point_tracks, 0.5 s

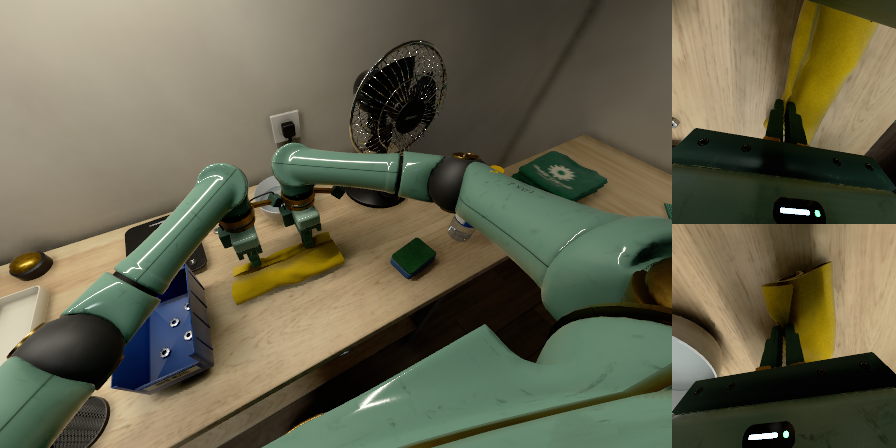R -71 40 631, 5 72 69, 42 61 -67, 7. L -187 83 597, 4 72 69, 42 62 -67, 4. Base. Head -25 50. Camera 554, 0 -64 -77
0: (298.8, 201.0, 0.547)
1: (304.1, 235.8, 0.639)
2: (307.9, 242.9, 0.622)
10: (238.6, 221.3, 0.514)
11: (255.4, 262.6, 0.589)
12: (253.2, 255.1, 0.606)
base: (0.000, 0.000, 0.000)
head: (-0.437, 0.871)

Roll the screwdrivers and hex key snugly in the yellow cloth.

0: (296.8, 188.1, 0.521)
1: (304.0, 228.7, 0.608)
2: (307.8, 235.4, 0.589)
10: (233.3, 207.5, 0.486)
11: (252.2, 254.1, 0.557)
12: (250.4, 248.2, 0.571)
